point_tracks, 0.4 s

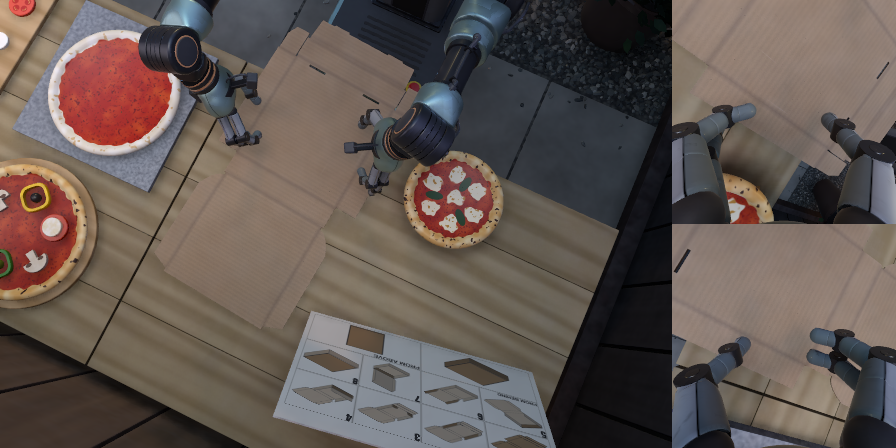R -153 -193 1072, 42 30 85, 1 94 -34, 62, tips 0 -46 145, 12 34 135, -12 31 132. L 55 -134 1062, -31 -2 95, -6 -100 -4, 89, tips 0 51 146, 12 -36 137, -12 -74 147. Base. Camera 1086, 0 -16 -99
0: (214.5, 87.1, 0.970)
1: (254.0, 100.6, 1.086)
2: (252.2, 139.0, 1.058)
3: (0.000, -0.046, 0.145)
4: (0.012, 0.034, 0.135)
5: (-0.012, 0.031, 0.132)
10: (390.6, 143.3, 0.948)
11: (362.8, 121.2, 1.060)
12: (366.2, 180.3, 1.064)
13: (0.000, 0.051, 0.146)
14: (0.012, -0.036, 0.137)
15: (-0.012, -0.074, 0.147)
base: (0.000, 0.000, 0.000)

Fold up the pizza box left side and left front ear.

0: (228.3, 89.1, 0.972)
1: (268.9, 109.5, 1.081)
2: (272.8, 133.0, 1.056)
3: (0.000, -0.029, 0.129)
4: (0.012, 0.023, 0.131)
5: (-0.012, 0.023, 0.130)
10: (400.8, 133.5, 0.953)
11: (364.4, 114.5, 1.059)
12: (379.1, 166.7, 1.072)
13: (0.000, 0.043, 0.143)
14: (0.012, -0.033, 0.132)
